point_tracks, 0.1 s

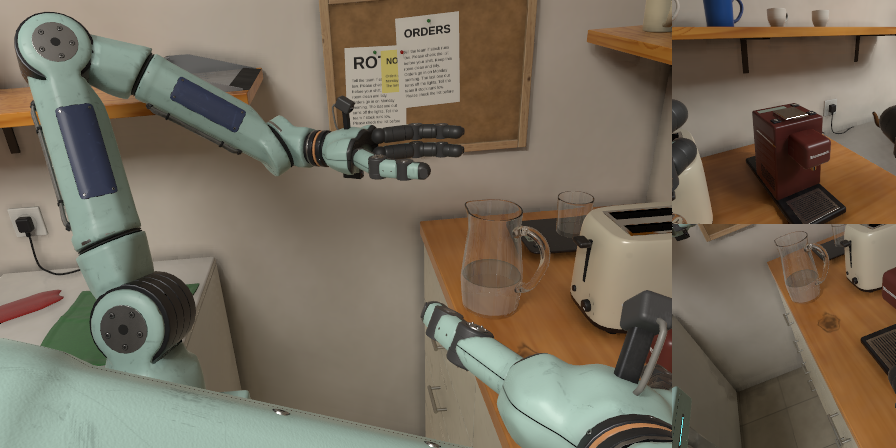R 171 110 443, 13 -7 99, 94 34 -10, 152, tips 0 -92 177, 15 90 178, -15 90 178. L 146 -102 792, 88 11 -46, -47 38 -80, 133, tips 0 79 176, 15 -77 178, -15 -77 178. Camera 642, -8 -90 -43
0: (592.0, 419.2, 0.324)
1: (442.5, 319.5, 0.452)
2: (646.7, 395.0, 0.434)
3: (0.000, -0.092, 0.177)
4: (0.015, 0.090, 0.178)
5: (-0.015, 0.090, 0.178)
10: (360.4, 149.7, 0.847)
11: (415.8, 169.0, 0.731)
12: (449.2, 140.4, 0.853)
13: (0.000, 0.079, 0.176)
14: (0.015, -0.077, 0.178)
15: (-0.015, -0.077, 0.178)

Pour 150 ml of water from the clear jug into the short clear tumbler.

0: (592.6, 419.3, 0.324)
1: (442.5, 319.6, 0.451)
2: (646.8, 395.0, 0.434)
10: (386.9, 161.2, 0.849)
11: (452.7, 176.7, 0.735)
12: (472.5, 142.0, 0.861)
